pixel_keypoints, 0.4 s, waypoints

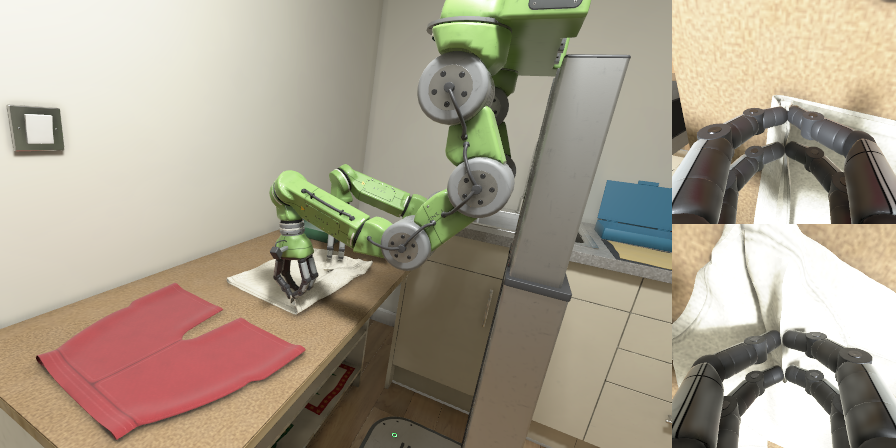R -1 104 1156, -10 96 27, -7 27 -96, 0, tips 18 -8 144, 18 7 143, -18 8 144, -18 -7 144. L -97 168 878, 5 98 20, -91 -3 41, 0, tips 19 9 145, 18 -5 142, -18 -6 143, -18 9 144. Base. Camera 466, 10 -96 -28

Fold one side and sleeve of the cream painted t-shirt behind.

R497498510494548510493551510t500529481i500462472m500461470r500540470 L445538525452605515458605514t500471481i500535474m500537472r500459470 B500500500
